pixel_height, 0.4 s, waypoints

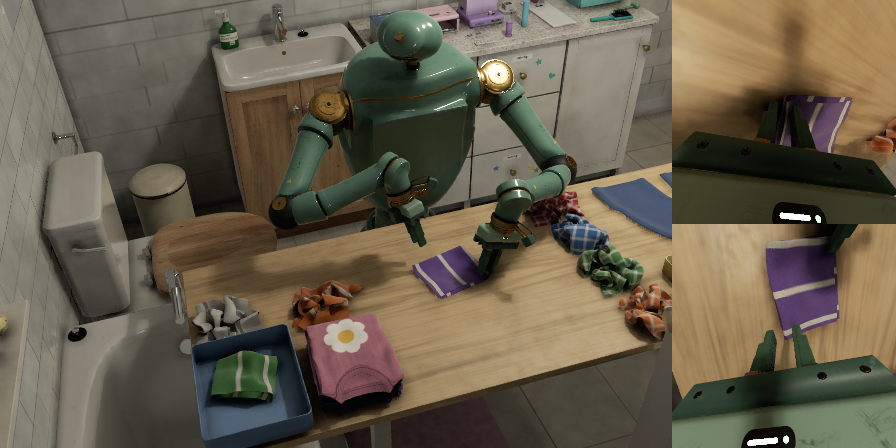R 133 1160 1398, 30 93 -19, 42 -31 -86, 23. L 299 1221 1335, -31 93 -22, -85 -37 -36, 18. Base. Camera 1243, -4 62 79, 100 7 0

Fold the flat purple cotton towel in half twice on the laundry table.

R418238083 L484268023500500500497 B500500500
